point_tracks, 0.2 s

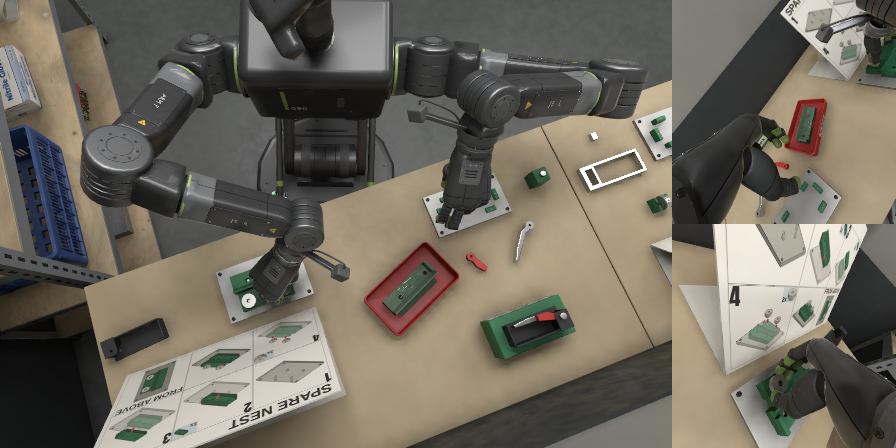R -111 133 949, 1 23 97, -66 74 -17, 21, tips 15 28 124, 24 64 125, 6 64 125, -10 43 56, -22 42 51. L 204 -44 851, 0 23 97, 9 -97 23, 52, tips 15 -13 124, 23 -80 125, 6 -81 125, -10 -41 66, -21 -39 59. Base. Camera 1009, 0 -23 -97
0: (273.9, 280.4, 0.833)
1: (288.4, 279.3, 0.953)
2: (275.0, 294.3, 0.946)
3: (0.015, 0.028, 0.124)
4: (0.024, 0.064, 0.125)
5: (0.006, 0.064, 0.125)
6: (-0.010, 0.043, 0.056)
7: (-0.022, 0.042, 0.051)
10: (461.6, 178.8, 0.735)
11: (444.7, 181.4, 0.860)
12: (443.4, 218.2, 0.843)
13: (0.015, -0.013, 0.124)
14: (0.023, -0.080, 0.125)
15: (0.006, -0.081, 0.125)
16: (-0.010, -0.041, 0.066)
17: (-0.021, -0.039, 0.059)
base: (0.000, 0.000, 0.000)

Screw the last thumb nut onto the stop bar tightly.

0: (274.9, 280.3, 0.833)
1: (287.8, 283.1, 0.951)
2: (276.4, 289.3, 0.948)
3: (0.018, 0.043, 0.120)
4: (0.022, 0.055, 0.122)
5: (0.006, 0.056, 0.122)
6: (-0.011, 0.042, 0.056)
7: (-0.021, 0.041, 0.052)
10: (461.6, 178.6, 0.734)
11: (444.8, 181.4, 0.859)
12: (443.5, 218.0, 0.843)
15: (0.006, -0.081, 0.126)
16: (-0.010, -0.041, 0.067)
